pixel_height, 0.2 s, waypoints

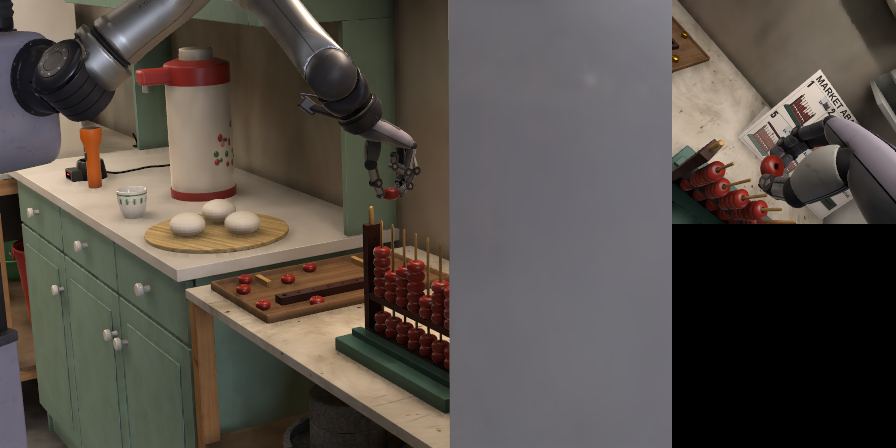R 69 365 1592, 0 100 0, 88 0 47, 18, tips 13 24 104, 20 55 105, 5 53 105, -9 36 47. Base. Camera 628, -1 25 97, 100 3 0

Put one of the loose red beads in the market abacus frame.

R392189263500500500485t501511497i499494498m500497498r500500500 B500500500
